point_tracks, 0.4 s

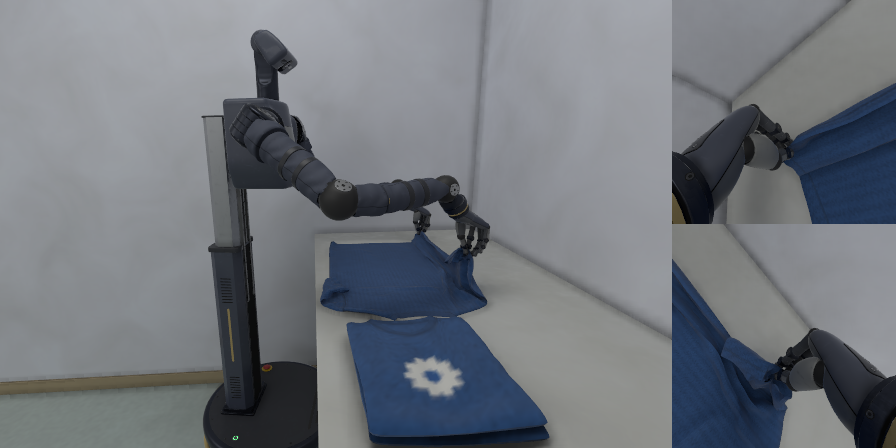R 389 78 1034, 5 97 25, 92 -14 37, 0, tips 15 39 125, 22 51 126, 1 50 126, -12 47 122, -28 49 109. L 373 34 1536, 2 97 23, -99 4 -11, 0, tips 14 -37 125, 21 -50 126, 4 -51 126, -13 -47 122, -28 -49 109. Base. Camera 447, -2 -97 -23
0: (469.0, 209.5, 1.005)
1: (464.4, 249.9, 1.030)
2: (469.7, 248.8, 1.038)
3: (0.015, 0.039, 0.125)
4: (0.022, 0.051, 0.126)
5: (0.001, 0.050, 0.126)
6: (-0.012, 0.047, 0.122)
7: (-0.028, 0.049, 0.109)
10: (421.4, 203.8, 1.508)
11: (418.2, 230.9, 1.535)
12: (422.6, 230.7, 1.537)
13: (0.014, -0.037, 0.125)
14: (0.021, -0.050, 0.126)
15: (0.004, -0.051, 0.126)
16: (-0.013, -0.047, 0.122)
17: (-0.028, -0.049, 0.109)
base: (0.000, 0.000, 0.000)

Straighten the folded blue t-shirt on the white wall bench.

0: (464.7, 209.8, 1.003)
1: (460.9, 250.2, 1.030)
2: (466.2, 248.9, 1.037)
3: (0.020, 0.080, 0.103)
4: (0.018, 0.027, 0.114)
5: (0.005, 0.040, 0.119)
6: (-0.012, 0.047, 0.121)
10: (419.9, 203.8, 1.509)
11: (417.1, 231.0, 1.535)
12: (421.5, 230.7, 1.537)
13: (0.020, -0.077, 0.104)
14: (0.018, -0.027, 0.113)
15: (0.005, -0.039, 0.119)
17: (-0.027, -0.049, 0.109)
